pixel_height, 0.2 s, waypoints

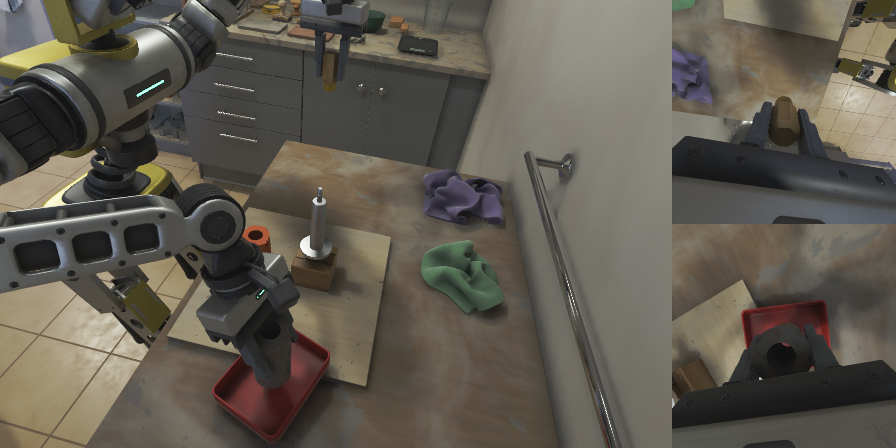R -40 468 276, 33 93 -17, -46 0 -89, 50. L 13 274 752, 0 100 0, -96 0 28, 31. Base. Camera 572, 6 66 75, 100 -8 0

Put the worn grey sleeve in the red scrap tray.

R275357087500500500490 L329070298500500500491 B500500500
